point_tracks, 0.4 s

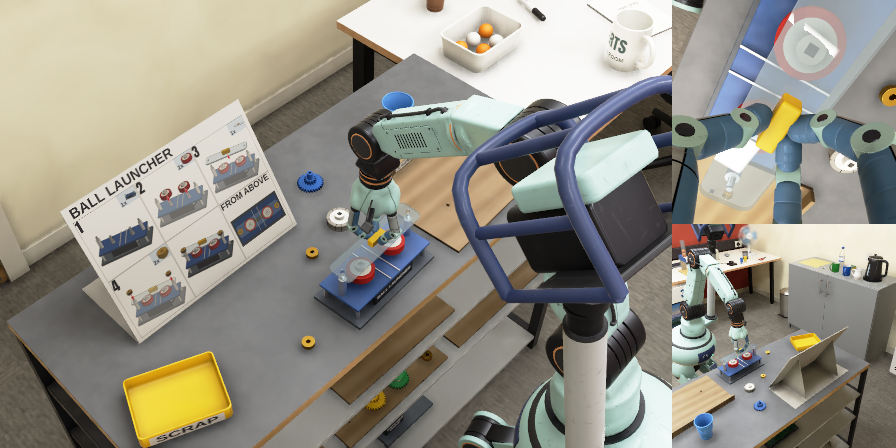R 74 20 1638, 2 67 74, -75 -47 46, 9, tips 0 -17 146, 6 8 143, -7 8 142. Base. Camera 1367, -2 -67 -75
0: (374.5, 189.2, 1.549)
1: (379.6, 236.8, 1.631)
2: (368.0, 229.6, 1.645)
3: (0.000, -0.017, 0.146)
4: (0.006, 0.008, 0.143)
5: (-0.007, 0.008, 0.142)
base: (0.000, 0.000, 0.000)

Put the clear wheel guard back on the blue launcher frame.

0: (374.4, 193.2, 1.558)
1: (377.7, 239.2, 1.642)
2: (369.7, 234.2, 1.651)
3: (0.000, -0.003, 0.139)
4: (-0.001, -0.001, 0.136)
5: (0.001, -0.001, 0.136)
